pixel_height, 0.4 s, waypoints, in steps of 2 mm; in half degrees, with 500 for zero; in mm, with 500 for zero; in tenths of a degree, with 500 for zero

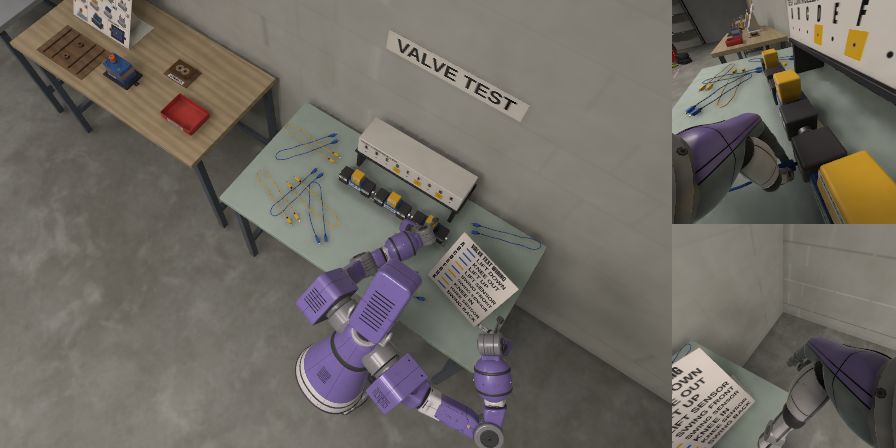R 606 1814 385, -8 84 53, 84 34 -42, 71, tips 16 -12 123, 15 105 124, 6 44 75, -10 40 66. L 399 2135 937, 31 92 23, 83 -14 -55, 0, tips 15 -37 123, 16 -59 125, 7 -45 63, -11 -43 55. Base. Camera 2198, 2 91 41, 100 -2 0

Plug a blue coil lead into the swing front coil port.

R493334192500500500499t500500500i500501500m500500500r500500500 L413226032501500499500t505475489i506529486m500500500r500500500 B500500500
